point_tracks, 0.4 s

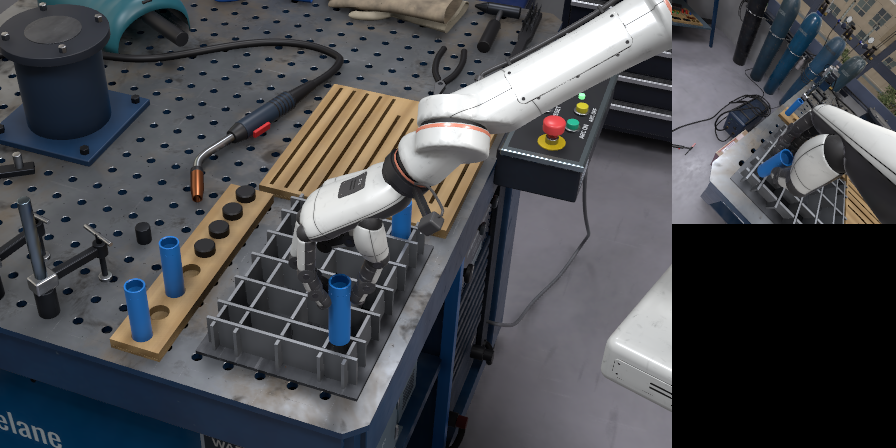R 6 89 1426, 1 77 64, -99 -9 12, 19, tips 21 45 177, 35 86 179, 8 84 178, -15 61 80, -31 59 72. Base. Camera 1129, 0 -77 -63
0: (338.7, 219.8, 1.349)
1: (353.9, 290.9, 1.423)
2: (324.7, 288.1, 1.428)
3: (0.021, 0.045, 0.177)
4: (0.035, 0.086, 0.179)
5: (0.008, 0.084, 0.178)
6: (-0.015, 0.061, 0.080)
7: (-0.031, 0.059, 0.072)
base: (0.000, 0.000, 0.000)

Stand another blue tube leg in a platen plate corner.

0: (338.7, 227.7, 1.356)
1: (348.4, 297.6, 1.431)
2: (330.3, 295.8, 1.434)
3: (0.026, 0.068, 0.170)
4: (0.031, 0.069, 0.173)
5: (0.008, 0.077, 0.175)
7: (-0.030, 0.059, 0.073)
